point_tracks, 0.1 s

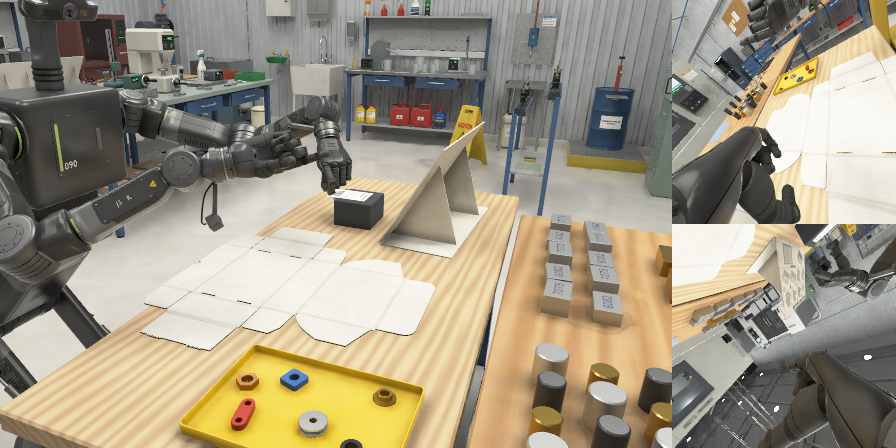R -50 -118 932, 86 -8 -50, 47 -22 85, 72, tips 15 -12 123, 15 106 124, 6 43 74, -10 40 66, -21 39 60. L -19 -71 1287, 2 97 25, -23 -24 94, 25, tips 16 -19 106, 17 -75 107, 6 -44 74, -10 -40 66, -21 -39 60. Base. Camera 538, 1 -93 -36
0: (253.6, 165.6, 0.992)
1: (292.6, 159.2, 0.892)
2: (319.6, 153.6, 0.971)
3: (0.015, -0.012, 0.123)
4: (0.015, 0.106, 0.124)
5: (0.006, 0.043, 0.074)
6: (-0.010, 0.040, 0.066)
7: (-0.021, 0.039, 0.060)
10: (326.1, 144.8, 1.257)
11: (325.3, 192.4, 1.308)
12: (329.2, 195.8, 1.266)
13: (0.016, -0.019, 0.106)
14: (0.017, -0.075, 0.107)
15: (0.006, -0.044, 0.074)
16: (-0.010, -0.040, 0.066)
17: (-0.021, -0.039, 0.060)
base: (0.000, 0.000, 0.000)

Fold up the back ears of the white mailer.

0: (251.6, 181.3, 0.984)
1: (292.2, 211.1, 0.904)
2: (318.8, 194.2, 0.977)
4: (0.016, 0.106, 0.124)
10: (326.2, 144.6, 1.257)
11: (325.4, 192.2, 1.308)
12: (329.3, 195.6, 1.266)
13: (0.017, -0.019, 0.106)
15: (0.006, -0.044, 0.075)
16: (-0.010, -0.041, 0.066)
